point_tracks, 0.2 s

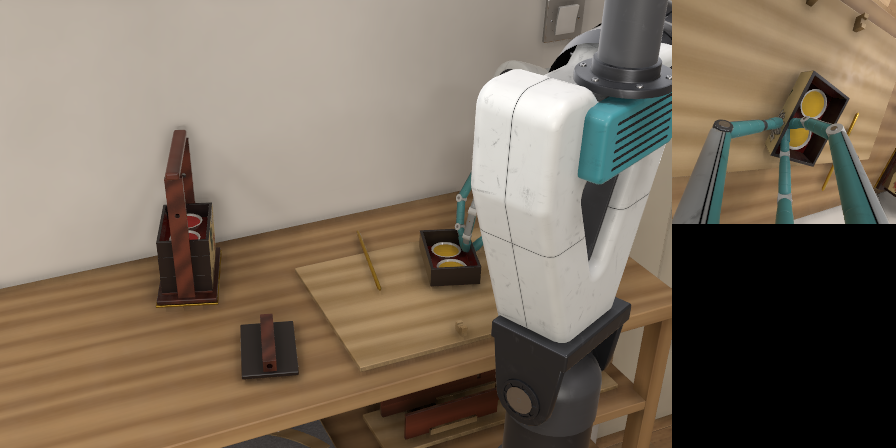R 234 38 1614, -27 93 24, -96 -23 -16, 0, tips 0 -8 197, 3 4 199, -4 4 199. Base. Camera 878, -1 -87 -50
0: (488.8, 180.1, 1.585)
1: (473.3, 245.7, 1.616)
2: (462.7, 243.1, 1.613)
3: (0.000, -0.008, 0.197)
4: (0.003, 0.004, 0.199)
5: (-0.004, 0.004, 0.199)
base: (0.000, 0.000, 0.000)

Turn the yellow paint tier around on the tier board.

0: (488.9, 179.9, 1.584)
1: (473.3, 245.6, 1.615)
2: (462.7, 243.0, 1.612)
3: (0.000, -0.009, 0.198)
4: (0.004, 0.004, 0.200)
5: (-0.005, 0.004, 0.199)
